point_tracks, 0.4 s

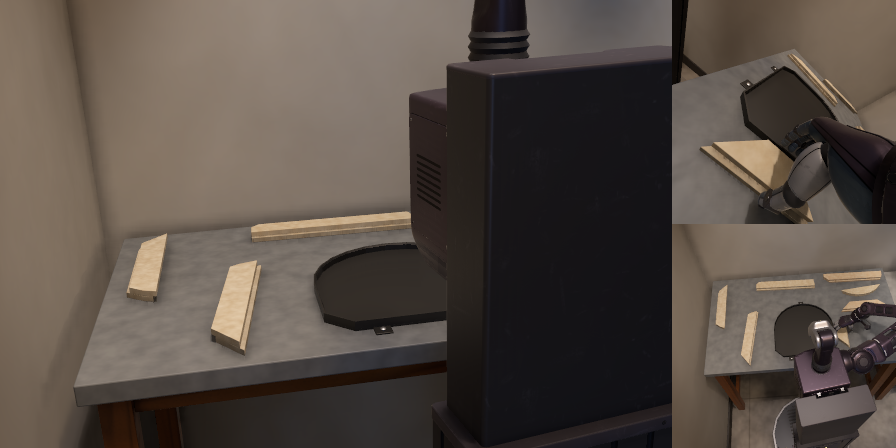R 334 66 1285, 5 95 32, -99 9 -10, 62, tips 13 2 104, 18 76 106, 3 77 105, -10 77 102, -23 78 90. Base. Camera 527, -5 -95 -32
0: (527.6, 195.2, 1.247)
1: (548.1, 258.6, 1.289)
2: (503.0, 263.1, 1.281)
3: (0.013, 0.002, 0.104)
4: (0.018, 0.076, 0.106)
5: (0.003, 0.077, 0.105)
6: (-0.010, 0.077, 0.102)
7: (-0.023, 0.078, 0.090)
base: (0.000, 0.000, 0.000)

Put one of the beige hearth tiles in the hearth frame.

0: (528.0, 196.6, 1.247)
1: (548.5, 260.0, 1.289)
2: (503.3, 264.5, 1.281)
4: (0.018, 0.077, 0.106)
5: (0.003, 0.076, 0.105)
